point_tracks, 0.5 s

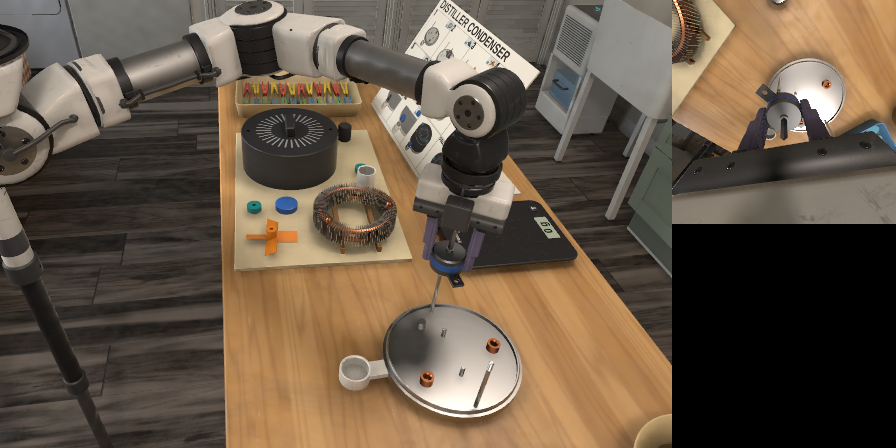R 152 42 731, -5 77 63, 93 27 -25, 45. Base. Camera 632, 5 -77 -63
0: (466.2, 180.7, 0.655)
1: (424.4, 247.2, 0.739)
2: (471.6, 260.8, 0.723)
base: (0.000, 0.000, 0.000)

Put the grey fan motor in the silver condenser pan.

0: (474.6, 254.0, 0.645)
1: (435.3, 314.3, 0.727)
2: (475.9, 327.2, 0.714)
